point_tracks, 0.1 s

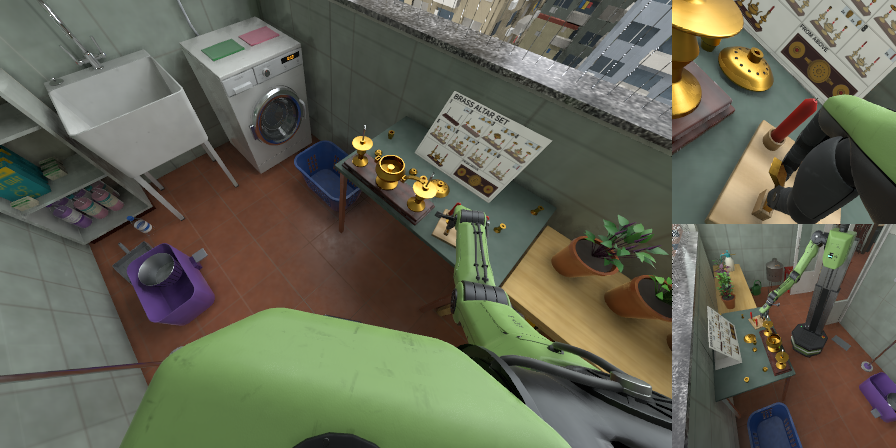R 442 3 870, 2 48 88, 56 -73 39, 1, tips 15 36 124, 16 60 125, 7 44 68, -10 41 60. Base. Camera 886, 0 -48 -88
0: (463.6, 207.1, 0.765)
1: (447.8, 225.9, 0.866)
2: (449.8, 221.9, 0.874)
3: (0.015, 0.036, 0.124)
4: (0.016, 0.060, 0.125)
5: (0.007, 0.044, 0.068)
6: (-0.010, 0.041, 0.060)
base: (0.000, 0.000, 0.000)

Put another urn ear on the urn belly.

0: (464.3, 206.2, 0.760)
1: (448.3, 225.1, 0.861)
2: (450.2, 221.3, 0.869)
3: (0.020, 0.075, 0.102)
4: (0.025, 0.020, 0.100)
5: (0.007, 0.044, 0.065)
6: (-0.010, 0.042, 0.057)
